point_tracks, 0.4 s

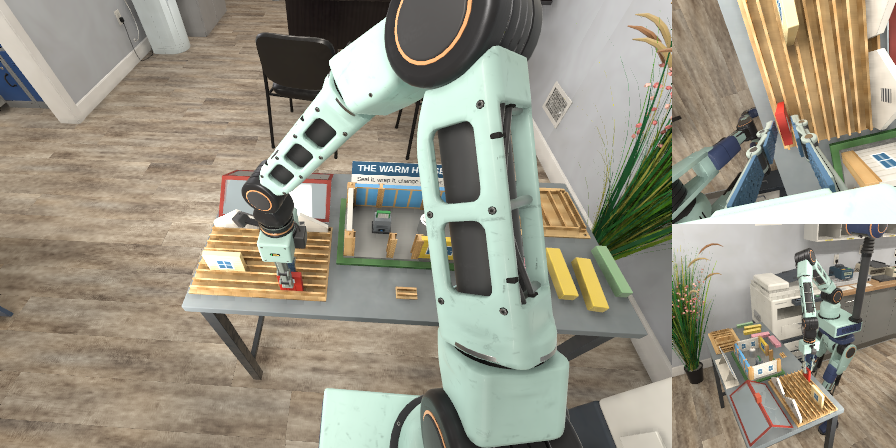R -109 115 739, 0 63 78, 7 -78 63, 27. Base. Camera 729, 0 -63 -78
0: (280.8, 242.7, 0.646)
1: (286.0, 282.1, 0.725)
2: (289.3, 264.2, 0.754)
base: (0.000, 0.000, 0.000)

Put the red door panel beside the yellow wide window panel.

0: (280.8, 242.6, 0.646)
1: (287.0, 276.7, 0.733)
2: (288.4, 269.2, 0.745)
